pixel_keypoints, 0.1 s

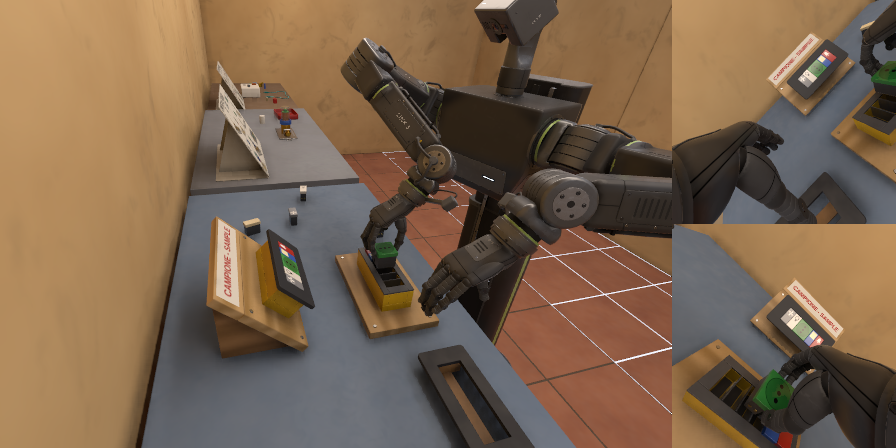R 102 50 746, -5 86 51, -96 10 -25, 38, tips 14 13 105, 20 64 105, 6 64 105, -9 36 47, -18 35 43. L 183 114 542, -4 86 51, 99 -4 15, 81, tips 13 10 103, 18 -89 104, 3 -90 105, -11 -90 102, -24 -88 86. Base. Camera 539, 4 -86 -51

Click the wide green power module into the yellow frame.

R553466504556538501537542505t502525494i499487497m500488497r500499500l500500500 B500500500
